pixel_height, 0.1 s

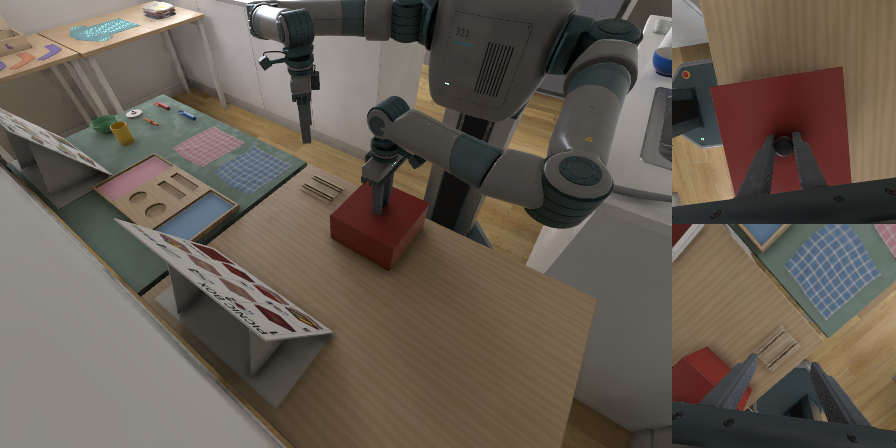R -96 506 814, 0 100 0, -3 0 100, 81. L 104 609 606, 2 100 2, -60 3 -80, 27. Base. Camera 722, -2 75 67, 100 3 0

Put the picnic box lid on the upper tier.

R306129216 L379206110499498500494 B500500500
